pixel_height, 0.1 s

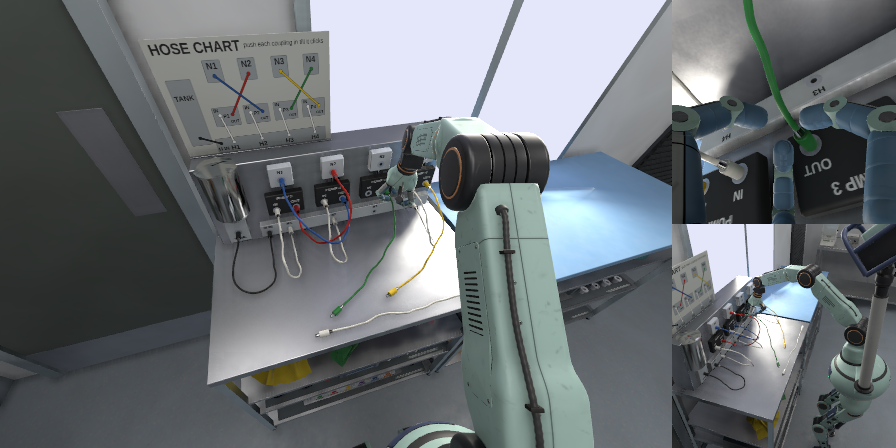R 194 555 681, -8 96 26, -71 -24 66, 29, tips 0 -23 133, 19 11 133, -20 11 132. Base. Head -15 45. Camera 696, 0 71 71, 100 0 0

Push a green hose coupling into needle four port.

R392198140498501499499t500501500i500500500m500501500 B500500500 E499500
